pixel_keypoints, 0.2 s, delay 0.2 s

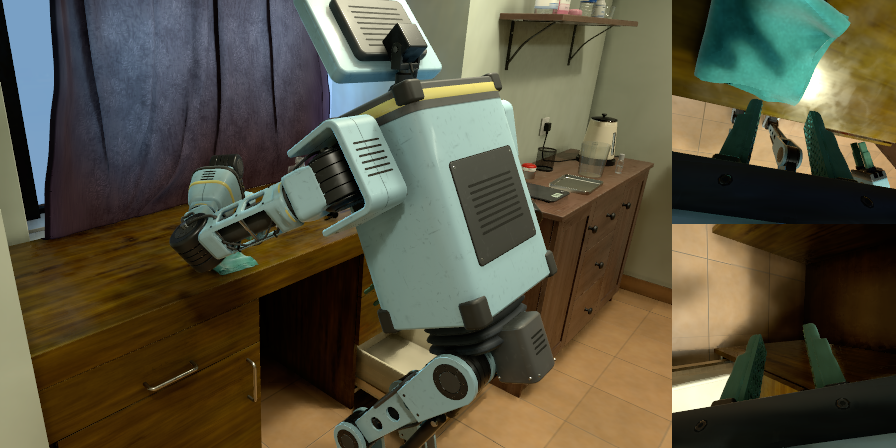R 115 228 1644, -72 58 38, -62 -78 0, 36. L -258 42 1430, 10 89 45, 59 -42 69, 40. Base. Camera 1399, 4 -93 -36

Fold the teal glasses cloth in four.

R565576500 L370464482387518482369531484 B500500500
